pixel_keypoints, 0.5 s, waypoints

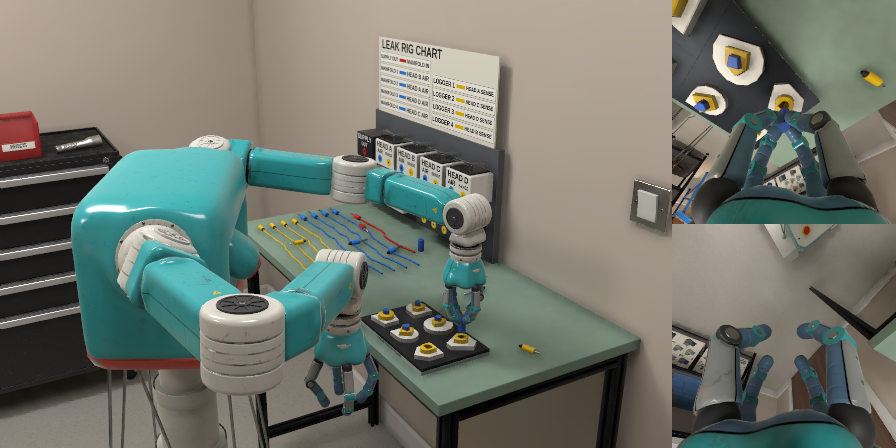R 11 273 1141, 2 94 34, 98 -9 18, 41, tips 0 -28 123, 28 0 123, 0 27 123, -27 0 123. L 249 182 1434, 2 94 35, 88 -18 44, 7, tips 0 11 123, 9 0 123, 0 -10 123, -11 0 122. Base. Camera 752, -2 -94 -35

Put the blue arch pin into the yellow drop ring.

R505656500488761500523754500t500500500i500500500m500500500r500500499 L627555501629636500621640502t500484491i478500485m500524485r522500486 B500500500
